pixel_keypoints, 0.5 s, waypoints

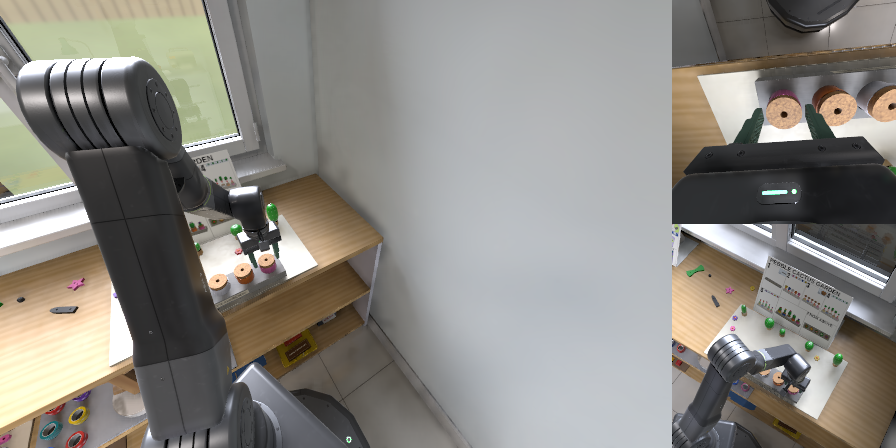R -219 108 785, 0 73 68, -85 36 -39, 60. Base. Camera 701, 0 -73 -69

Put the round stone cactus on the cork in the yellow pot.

R412488498433523499409538499
